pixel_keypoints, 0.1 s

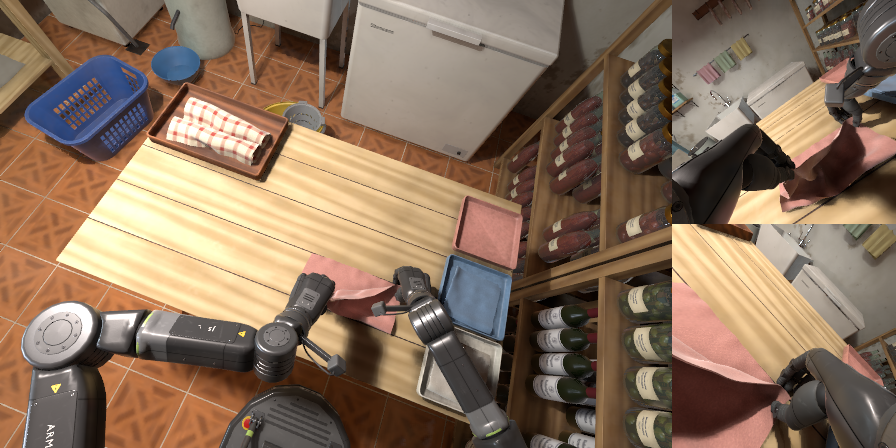R 166 171 861, -9 38 92, 9 -92 38, 22, tips 15 29 125, 21 65 125, 4 66 125, -12 66 122, -27 68 109. L -24 160 726, 10 21 97, -41 90 -15, 0, tips 15 -41 126, 22 -49 125, 4 -48 126, -13 -47 122, -27 -49 110. Base. Camera 858, 9 -38 -92

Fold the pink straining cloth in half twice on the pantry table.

R574580503560608501561580504t501500500i500501501m500501500r500500500 L481604501487610500490598500t501481493i497510496m501505497r500499500 B500500500
